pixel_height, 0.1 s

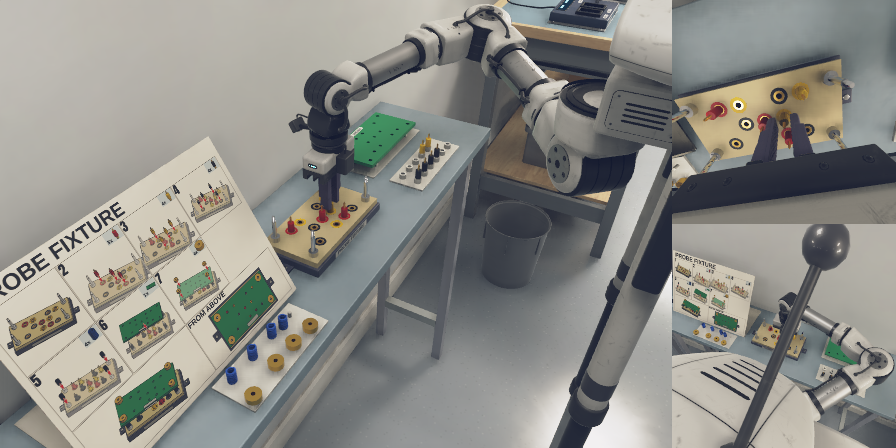R -19 655 920, 0 100 0, 51 0 86, 18. Base. Camera 710, -1 61 79, 100 1 0

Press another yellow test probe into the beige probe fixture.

R330186082500500500500 B500500500
